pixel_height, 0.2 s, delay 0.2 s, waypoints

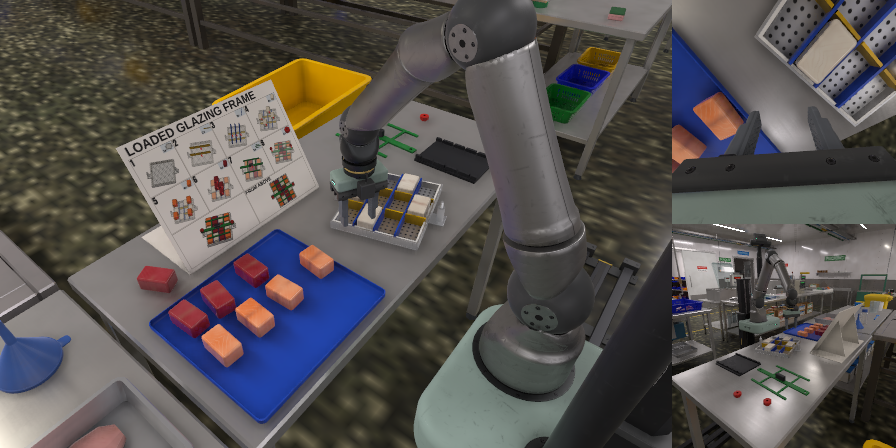R 41 653 787, 0 100 0, 92 0 39, 55. Base. Camera 749, -1 65 76, 100 1 0

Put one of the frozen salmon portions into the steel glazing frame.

R333227094500467501500
